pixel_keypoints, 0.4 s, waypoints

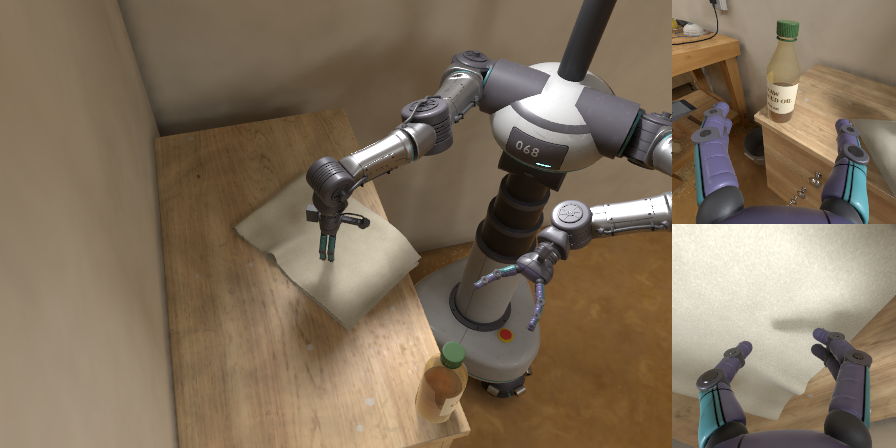R -10 37 1063, 0 62 79, -18 77 -61, 50, tips 0 -33 96, 8 29 97, -8 28 97. L 261 122 883, -68 70 -21, -71 -55 43, 83, tips 0 50 96, 8 -49 96, -8 -49 97. Camera 1790, 0 -62 -78

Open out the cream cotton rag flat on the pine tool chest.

R514476476510522474513557483t500507500i500491500m500493500 L714534500t500500501m500501500
